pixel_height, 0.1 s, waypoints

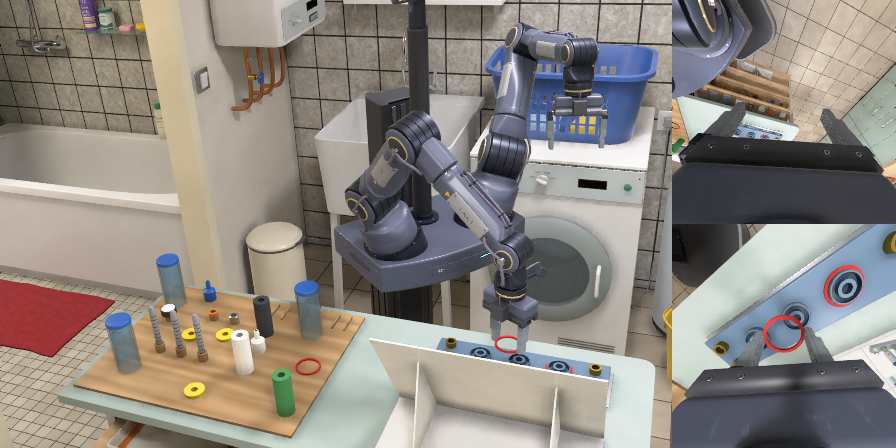R 293 1036 1362, -1 100 1, 65 1 -76, 58. L 539 772 1796, -2 98 -20, 99 0 -12, 110. Base. Camera 1125, -4 47 88, 100 8 0

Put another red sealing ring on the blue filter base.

R516343082499501500493 L575143353500500500500 B501499500
